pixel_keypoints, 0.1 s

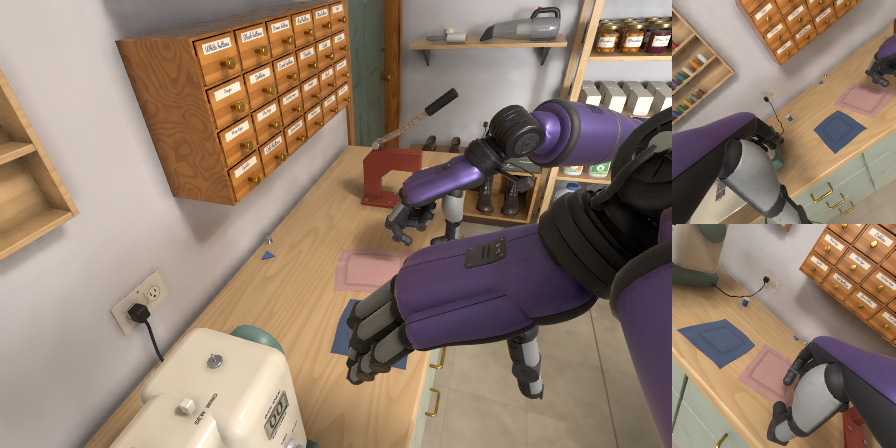R 213 53 943, -3 83 56, -99 -11 11, 22, tips 29 48 196, 29 117 197, 11 76 130, -17 70 115, -37 68 104. L 145 179 492, 8 83 56, 93 14 -34, 168, tips 26 19 216, 37 -182 218, 7 -183 219, -22 -184 213, -49 -181 180. Camera 1538, -8 -83 -56

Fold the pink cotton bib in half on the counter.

R575482505581542504561540507t500500500i499500500m500500501r500500500l500500500 L618604500687732499540675500
